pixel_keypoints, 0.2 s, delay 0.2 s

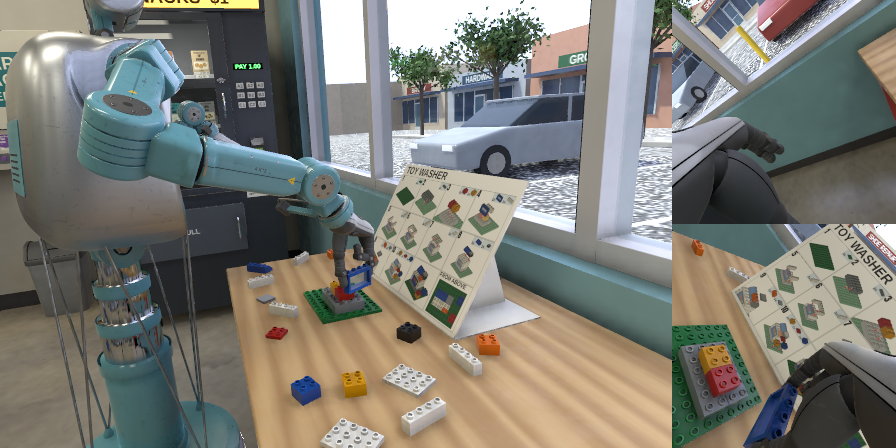R 40 96 803, 7 97 22, 70 -21 68, 38, tips 15 10 124, 15 82 125, 7 45 63. L -317 -151 1309, 7 97 24, -73 21 -65, 96, tips 15 12 123, 21 -106 124, 4 -106 125. Base. Camera 385, -7 -97 -24

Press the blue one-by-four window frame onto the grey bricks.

R514473558516565557519555556t502528495i503473495m500500500 L394369500 B500500500
